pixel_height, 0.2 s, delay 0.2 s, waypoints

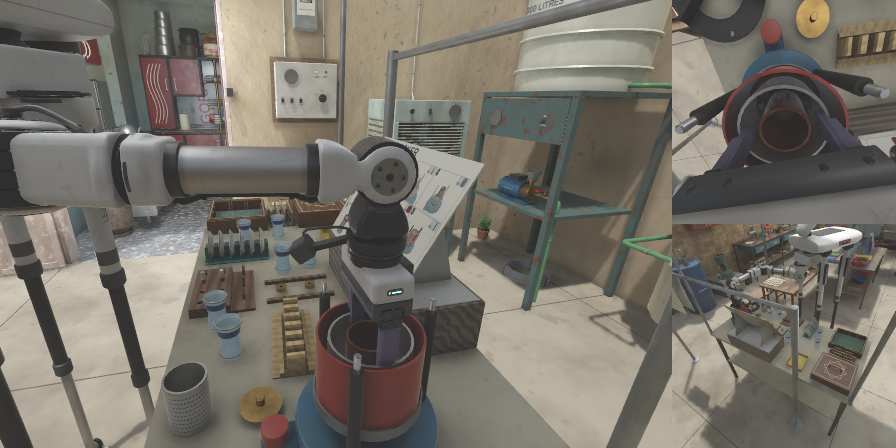R 48 294 356, 0 100 0, -29 0 96, 84. Base. Camera 471, 1 35 94, 100 -2 0

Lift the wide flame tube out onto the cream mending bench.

R369333187500498500505 B499500499
